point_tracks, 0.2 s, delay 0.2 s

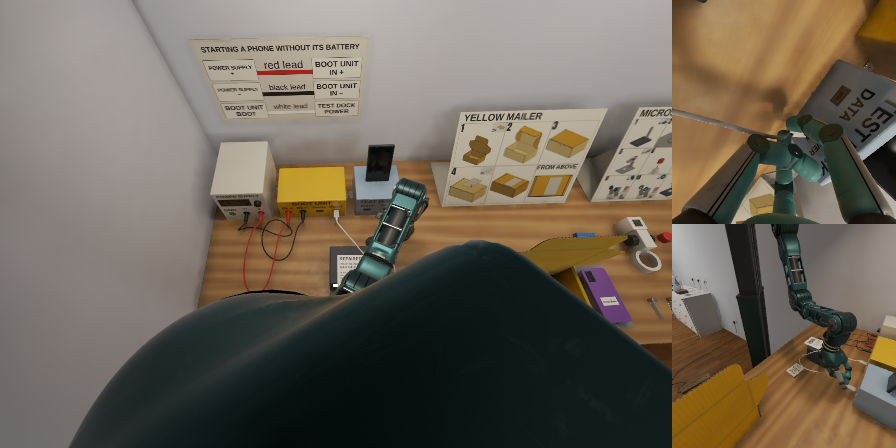R 166 -4 876, -1 -4 100, -4 -100 -4, 19, tips 0 29 106, 10 6 153, -10 6 153. Base. Head -42 62. Camera 813, 0 -47 -88
0: (397.5, 222.9, 0.756)
1: (388.6, 227.8, 0.877)
2: (388.3, 215.4, 0.876)
3: (0.000, 0.029, 0.106)
4: (0.010, 0.006, 0.153)
5: (-0.010, 0.006, 0.153)
base: (0.000, 0.000, 0.000)
head: (-0.732, 1.081)

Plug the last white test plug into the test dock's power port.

0: (397.5, 223.0, 0.756)
1: (388.5, 225.2, 0.877)
2: (388.3, 218.0, 0.876)
4: (0.002, 0.001, 0.149)
5: (-0.002, 0.001, 0.150)
head: (-0.729, 1.081)
